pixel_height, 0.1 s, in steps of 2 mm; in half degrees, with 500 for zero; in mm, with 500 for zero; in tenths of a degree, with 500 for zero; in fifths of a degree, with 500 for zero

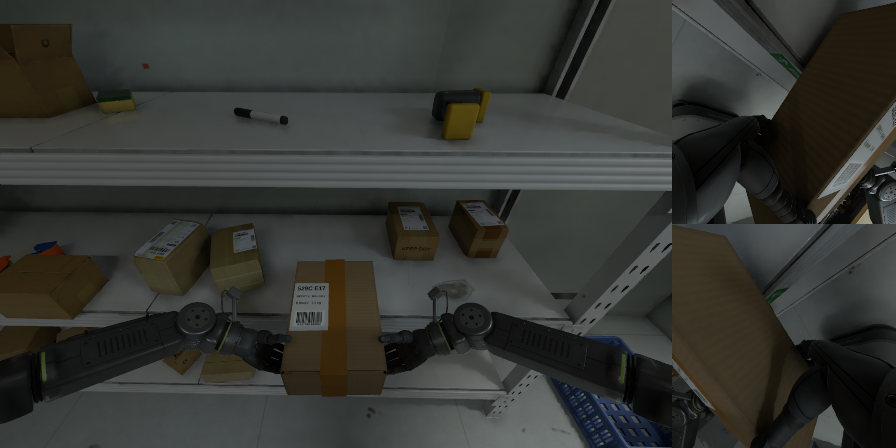R 78 529 279, -97 -13 -21, -16 97 18, 81, tips 12 -17 100, 17 100 96, 3 96 103, -11 94 101, -24 88 86. L -81 527 279, 97 -12 -20, -16 -97 -18, 81, tips 12 15 100, 17 -103 94, 3 -99 100, -11 -97 99, -24 -94 81. Base. Head 0 37. Camera 1274, 0 60 80, 100 0 0

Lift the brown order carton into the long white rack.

R372348374500500501500t499525505i500498501m501481503r500492502l500500500 L297347375500500499500t501478505i500505503m500515503r501508503l500499499 B525502500
